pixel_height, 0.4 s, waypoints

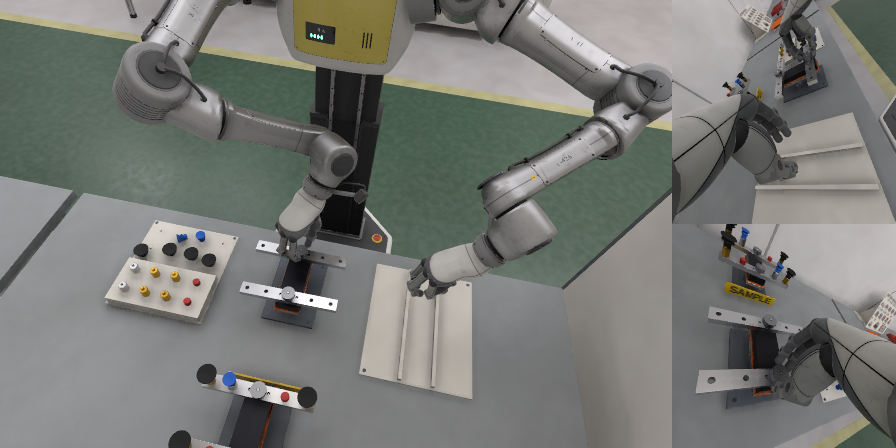R -38 756 490, 0 100 0, -70 0 -71, 25, tips 15 29 134, 26 71 135, 6 69 136, -11 47 60. L 241 726 388, 0 100 0, 98 0 18, 40, tips 14 -23 134, 26 -79 135, 7 -79 135, -11 -43 71. Base. Camera 860, 4 80 60, 100 -5 0

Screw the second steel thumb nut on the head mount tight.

R301248105500428500512t499496500i499506500m501509498r500499506 L431285134500499500501t500500500i500500500m500500500r500500500 B500500500
